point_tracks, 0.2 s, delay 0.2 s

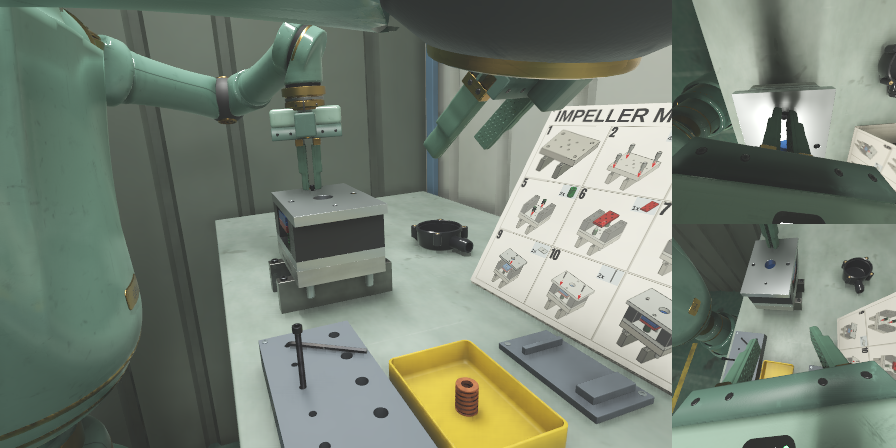R 130 -86 410, -36 55 75, 81 -21 55, 70. L -41 -71 681, 7 96 28, 100 -8 0, 9. Base. Camera 287, -7 -96 -27
0: (555.0, 30.4, 0.320)
1: (433.4, 142.2, 0.386)
2: (490.1, 133.7, 0.435)
10: (304.2, 107.0, 0.648)
11: (319.4, 180.4, 0.681)
12: (302.3, 181.7, 0.681)
base: (0.000, 0.000, 0.000)

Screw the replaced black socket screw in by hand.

0: (555.1, 30.3, 0.320)
1: (433.6, 142.3, 0.386)
2: (490.2, 133.6, 0.435)
10: (304.2, 107.2, 0.647)
11: (323.8, 180.4, 0.680)
12: (297.8, 182.4, 0.680)
